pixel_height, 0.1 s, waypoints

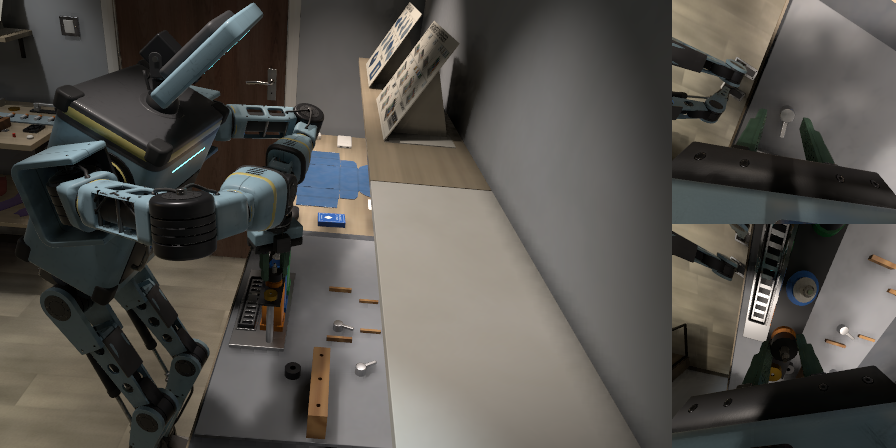R -83 664 1001, 0 100 1, 87 -1 50, 34. L -127 772 1308, -3 99 13, 98 1 20, 47. Base. Camera 831, 4 47 88, 100 -8 0

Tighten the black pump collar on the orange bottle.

R273271168501578501466 L268243059500501500500 B500500500
